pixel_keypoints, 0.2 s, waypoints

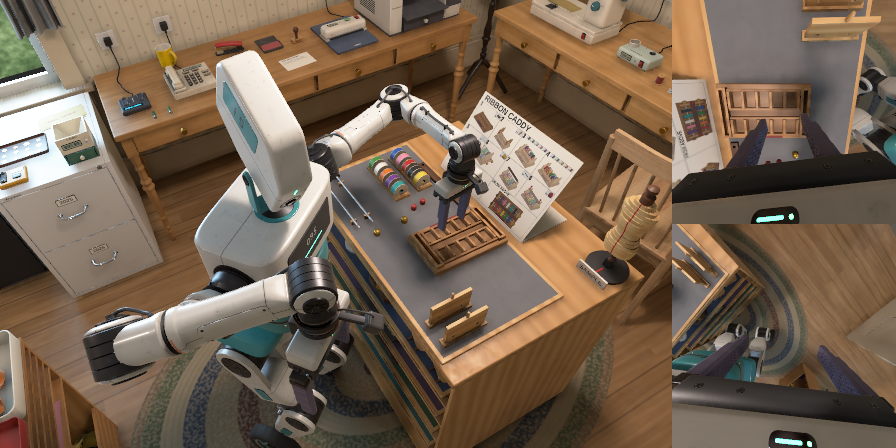R -16 252 842, 6 66 75, -41 70 -59, 128. L 328 -12 1384, 5 67 74, -82 46 -35, 63. Base. Camera 1212, -6 -66 -75

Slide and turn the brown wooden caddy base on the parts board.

R484664500506663500471774500 L623446540606500537629480537 B500500500
